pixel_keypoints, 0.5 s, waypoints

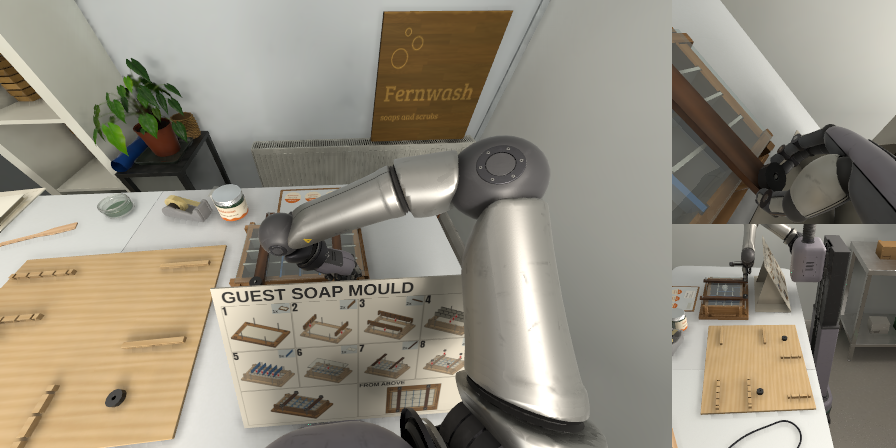R 8 119 507, 1 66 75, 100 -4 2, 26, tips 13 19 105, 20 58 106, 5 59 105, -8 34 55. Base. Head -6 49. Camera 563, 0 -66 -75

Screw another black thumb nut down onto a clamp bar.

R503530500498577501509576500t502524492i498483496m500487496r500500497 B500500500
